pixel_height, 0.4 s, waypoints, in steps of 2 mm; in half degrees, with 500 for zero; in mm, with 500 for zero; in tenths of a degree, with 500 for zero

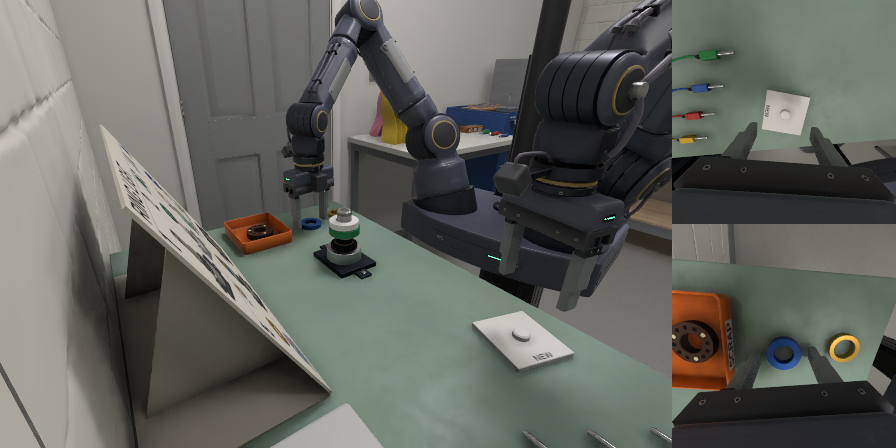R -61 323 752, 0 100 0, 73 0 68, 68. L 248 243 366, 0 100 0, -38 0 92, 75. Base. Camera 1223, 0 41 91, 100 0 0

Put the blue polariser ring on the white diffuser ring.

R310221445500500500500 L535280490 B500500500
